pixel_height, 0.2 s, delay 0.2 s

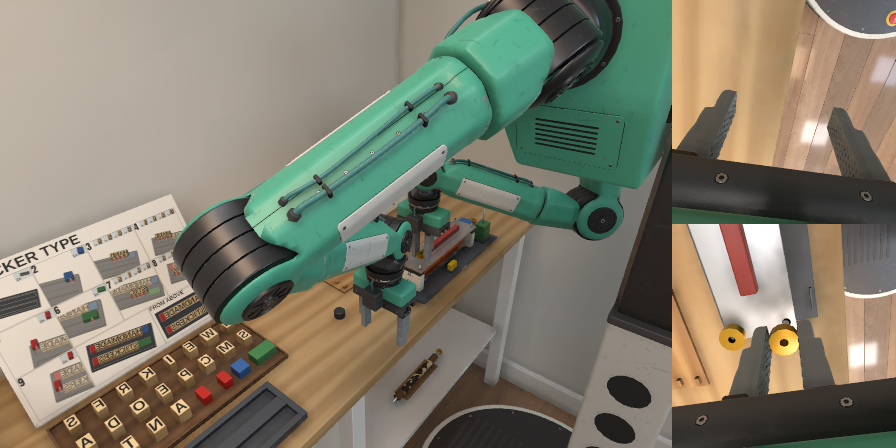R 171 579 876, 1 100 1, 74 0 -68, 21. L 63 605 657, -1 100 0, 74 0 -67, 73. Base. Camera 694, -2 49 87, 100 5 0

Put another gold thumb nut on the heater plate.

R420253116500500500489 L382327090 B500500500
